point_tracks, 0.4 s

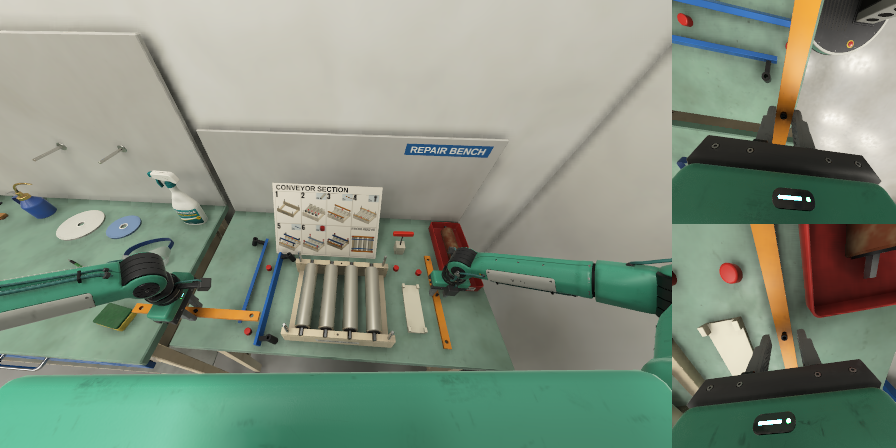R 371 250 811, 0 65 76, 100 6 -5, 38. L -387 238 612, 0 65 76, -6 76 -64, 24. Base. Camera 1673, 0 -65 -76
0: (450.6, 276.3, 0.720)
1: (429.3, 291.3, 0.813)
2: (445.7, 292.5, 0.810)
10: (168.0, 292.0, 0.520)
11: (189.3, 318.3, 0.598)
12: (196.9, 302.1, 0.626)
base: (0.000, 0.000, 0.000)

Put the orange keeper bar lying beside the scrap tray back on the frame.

0: (448.2, 279.2, 0.737)
1: (427.6, 293.6, 0.829)
2: (443.6, 294.8, 0.826)
10: (167.9, 291.7, 0.520)
11: (191.4, 313.6, 0.605)
12: (194.9, 306.1, 0.618)
